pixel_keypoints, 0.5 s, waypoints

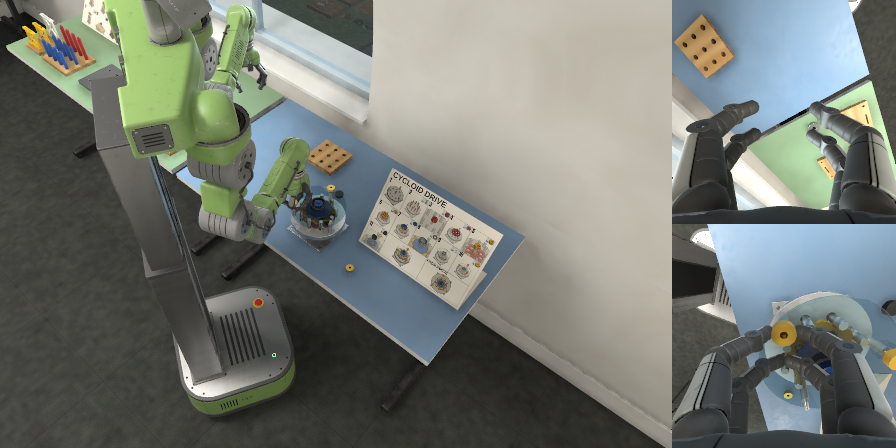R -134 -66 1740, -3 63 78, 70 -54 47, 20, tips 18 -18 146, 18 18 147, -18 6 142, -18 -6 142. L -310 -498 1811, -3 62 78, -96 20 -20, 56, tips 19 36 146, 18 -36 146, -18 -36 146, -18 36 146. Base. Camera 1462, 4 -62 -78

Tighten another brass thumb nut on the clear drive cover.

R460431502460475498464460506t500497500i500502500m500503500r500497500 L410247500401294500425289501t500500500i500500500m500500500r500500500 B500500500
